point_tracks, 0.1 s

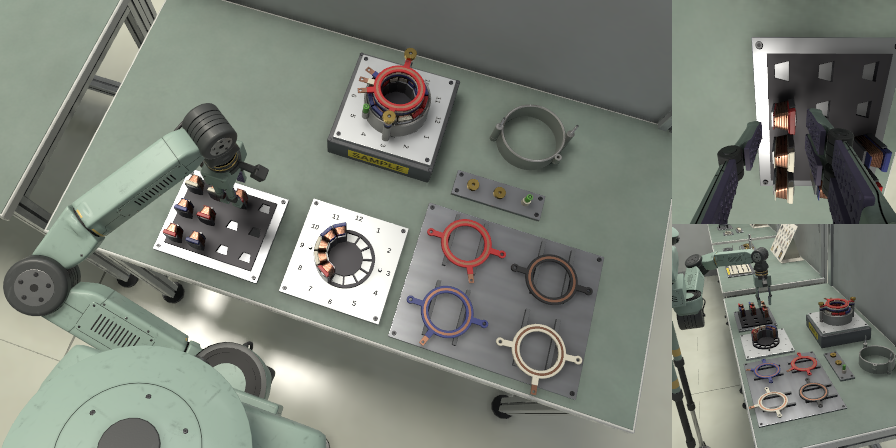R -206 -75 1172, 1 32 95, -32 90 -30, 42. Base. Camera 1193, 0 -31 -95
0: (223.4, 162.2, 1.058)
1: (240.2, 173.4, 1.182)
2: (228.8, 200.1, 1.163)
base: (0.000, 0.000, 0.000)

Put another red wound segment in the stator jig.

0: (223.7, 162.8, 1.060)
1: (240.5, 173.8, 1.183)
2: (228.9, 200.4, 1.165)
